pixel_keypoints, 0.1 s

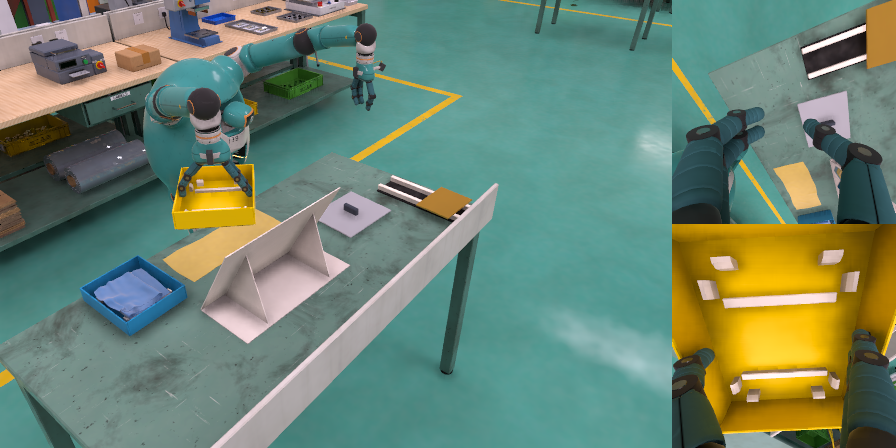R -300 -81 1359, 0 82 57, 99 -8 11, 126, tips 0 -84 138, 12 81 145, -12 81 145. L 97 -424 1893, 0 82 57, 47 50 -72, 43, tips 0 30 145, 12 -29 146, -12 -29 146. Base. Camera 1052, 0 -82 -57

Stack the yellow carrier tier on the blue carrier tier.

R375386500352453500410447500t500469474i500522475m500522474 L527268500530322502523315498t500500500i500500500m500500500 B498517446
